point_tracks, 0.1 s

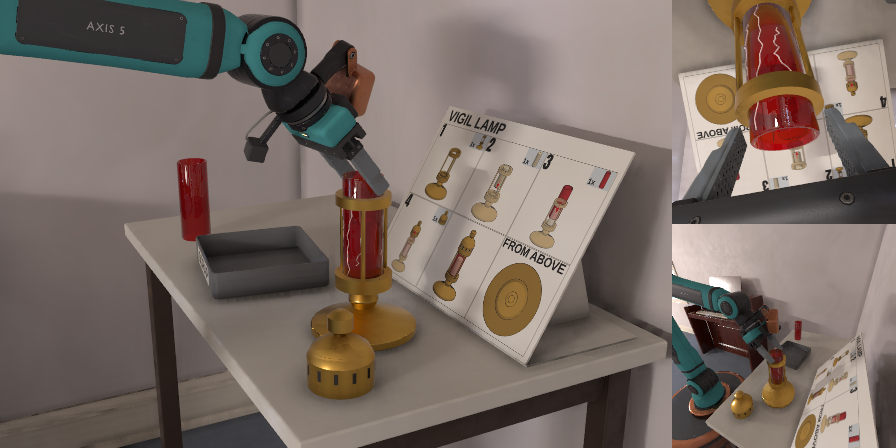R 35 -62 1067, 54 64 54, -51 -26 82, 70. Camera 482, -1 -95 -30
0: (310.7, 112.7, 1.002)
1: (379.9, 184.1, 1.030)
2: (343.4, 170.0, 1.104)

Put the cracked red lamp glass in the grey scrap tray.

0: (312.4, 114.0, 1.004)
1: (381.4, 185.2, 1.032)
2: (345.0, 171.0, 1.106)
